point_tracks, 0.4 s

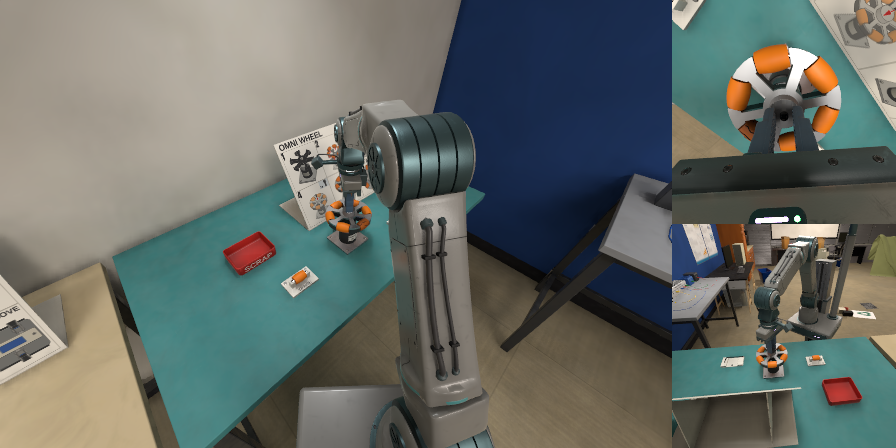R 38 -55 757, 0 73 69, -9 -68 72, 18. Base. Head -2 43. Camera 622, 0 -73 -68
0: (349.1, 169.3, 0.675)
1: (348.5, 208.6, 0.743)
2: (346.8, 200.5, 0.771)
base: (0.000, 0.000, 0.000)
head: (-0.033, 0.750)

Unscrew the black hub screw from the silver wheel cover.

0: (348.8, 169.7, 0.674)
1: (345.0, 206.2, 0.752)
2: (350.0, 203.3, 0.762)
head: (-0.035, 0.750)
